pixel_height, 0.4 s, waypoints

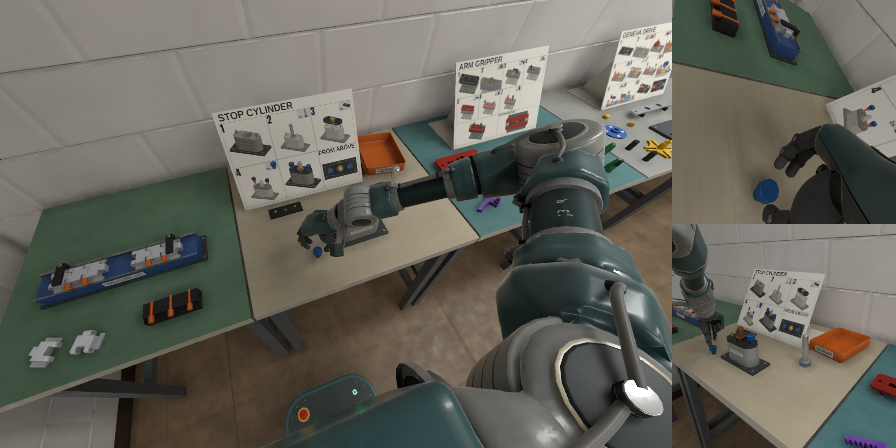R -52 613 354, 1 100 0, -95 1 32, 38, tips 15 21 124, 24 74 125, 6 73 125, -10 40 66, -22 40 59. Base. Head -20 55. Camera 672, 0 82 57, 100 0 0

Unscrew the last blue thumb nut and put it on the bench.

R324230112501585500501t500500500i500500500m500500500r500500500l501499501 B500500500
